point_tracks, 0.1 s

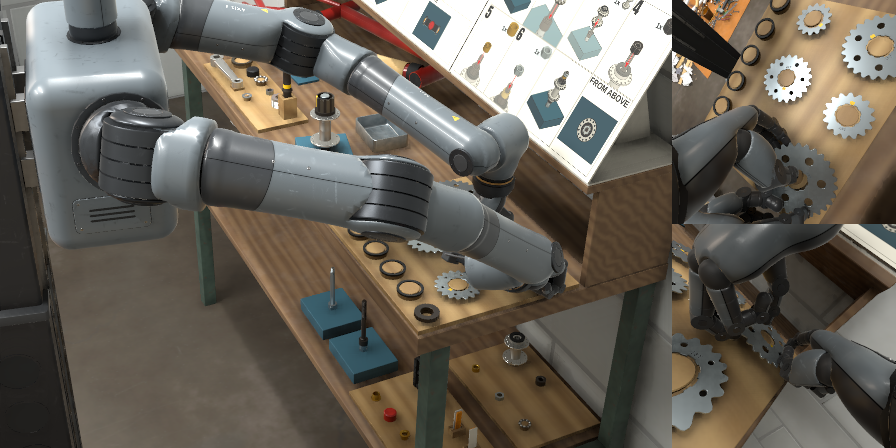R 320 118 1785, 19 68 70, 67 -62 42, 0, tips 35 78 95, 30 111 120, 6 40 65, -13 38 60. L 269 46 1831, 56 67 48, 82 -49 -28, 33, tips 16 -23 123, 26 -71 125, 6 -72 125, -13 -40 67. Base. Camera 1094, 0 -83 -56
0: (530.5, 246.6, 1.701)
1: (531.9, 301.0, 1.781)
2: (539.3, 292.9, 1.789)
3: (0.035, 0.078, 0.095)
4: (0.030, 0.111, 0.120)
5: (0.006, 0.040, 0.065)
6: (-0.013, 0.038, 0.060)
10: (462.2, 201.1, 1.773)
11: (513.6, 243.4, 1.824)
12: (485.7, 258.9, 1.838)
13: (0.016, -0.023, 0.123)
14: (0.026, -0.071, 0.125)
15: (0.006, -0.072, 0.125)
16: (-0.013, -0.040, 0.067)
base: (0.000, 0.000, 0.000)

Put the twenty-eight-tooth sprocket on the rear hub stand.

0: (530.4, 247.4, 1.702)
1: (531.6, 302.1, 1.782)
2: (539.0, 294.1, 1.790)
4: (0.030, 0.106, 0.122)
10: (465.0, 202.0, 1.775)
11: (516.6, 243.9, 1.825)
12: (489.0, 259.5, 1.840)
13: (0.017, -0.023, 0.123)
14: (0.026, -0.070, 0.125)
16: (-0.013, -0.040, 0.066)
